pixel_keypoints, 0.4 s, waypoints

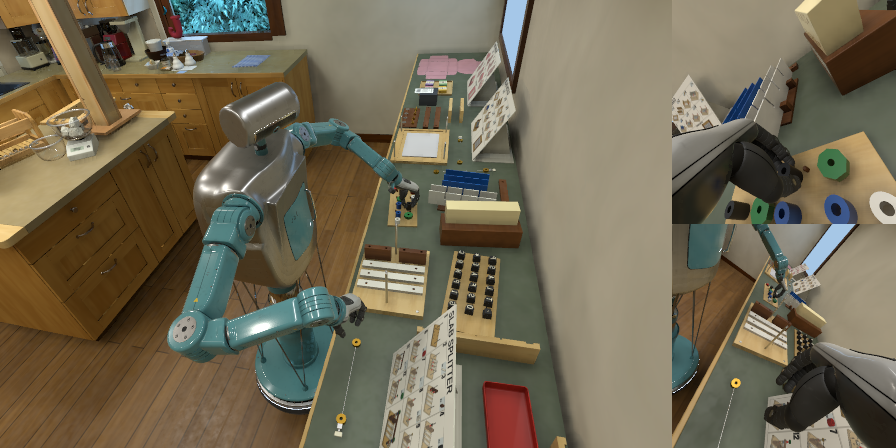R 31 259 979, 9 77 63, 63 -53 56, 32, tips 15 23 125, 21 71 126, 4 70 125. L 310 -82 1634, 9 77 63, -96 24 -15, 13, tips 16 -32 124, 22 -59 125, 4 -61 125. Base. Camera 1893, -9 -77 -63

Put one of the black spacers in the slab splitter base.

R507604500504663498518639502t500500500i500501500m500500500 L572429492569466493574464492t501489497i499507498m500504498 B500500500
